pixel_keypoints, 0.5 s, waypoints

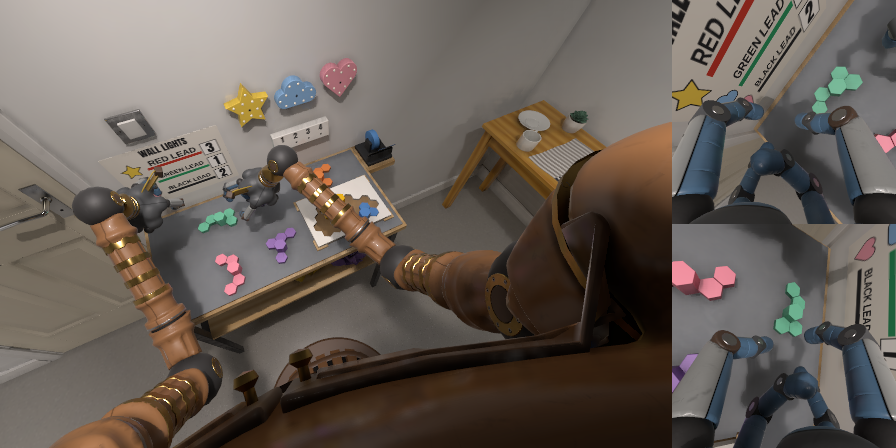R -305 -67 953, -58 36 73, 9 -86 50, 50, tips 0 -35 179, 52 0 179, 0 35 179, 26 0 113. L -534 -45 859, -16 -3 99, 96 -25 15, 50, tips 0 35 179, 52 0 179, 0 -35 179, 26 0 113. Base. Camera 916, 0 -50 -87

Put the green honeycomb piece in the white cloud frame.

R393437534384487511379461513t500499500i501500501m500500500r500500501 L305475500339473501312482499i500500500m500500500r500500500 B500500500
